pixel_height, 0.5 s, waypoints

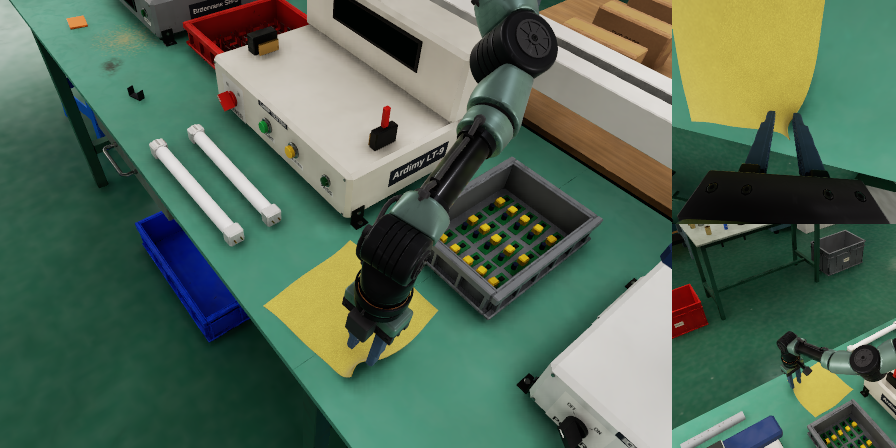R 71 663 351, -5 100 5, 73 7 -68, 25. Camera 696, 4 75 66, 100 -5 0

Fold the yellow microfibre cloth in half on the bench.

R355341034500500500500
